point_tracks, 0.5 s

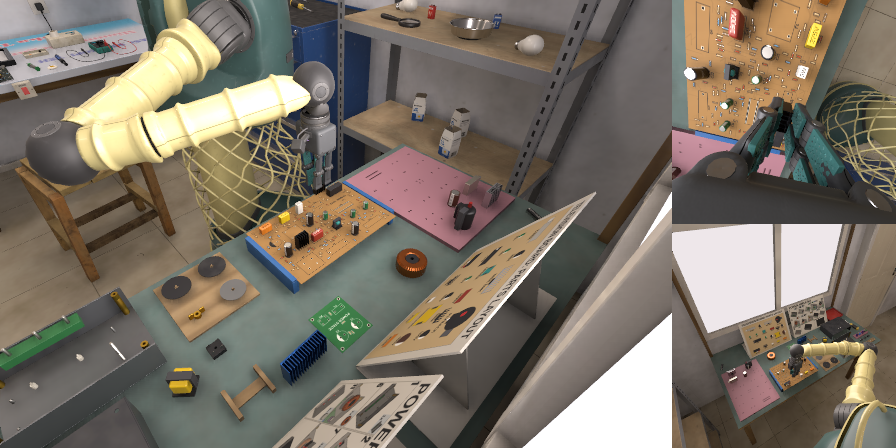R -44 -115 888, 1 73 68, -69 -49 54, 14. Base. Camera 629, 0 -74 -68
0: (315.0, 132.7, 0.806)
1: (321.8, 179.5, 0.879)
2: (312.7, 173.7, 0.897)
base: (0.000, 0.000, 0.000)

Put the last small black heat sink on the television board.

0: (312.9, 145.0, 0.825)
1: (318.8, 189.4, 0.899)
2: (311.4, 184.5, 0.914)
base: (0.000, 0.000, -0.001)
